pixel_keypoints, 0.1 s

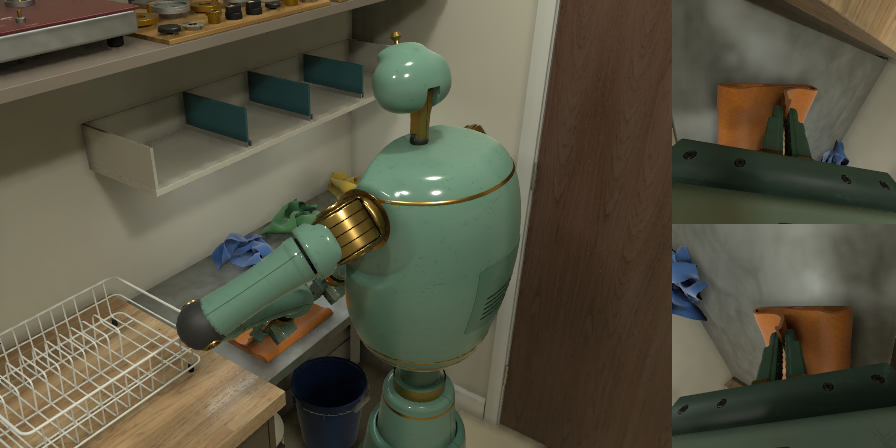R -68 192 1762, -48 52 71, 63 77 -14, 6. L -192 268 1625, -48 52 71, -63 -77 13, 5. Base. Camera 1919, -1 -88 -48

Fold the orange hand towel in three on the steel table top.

R496578499472606499477613499 L442633499419661499424669499 B500500500
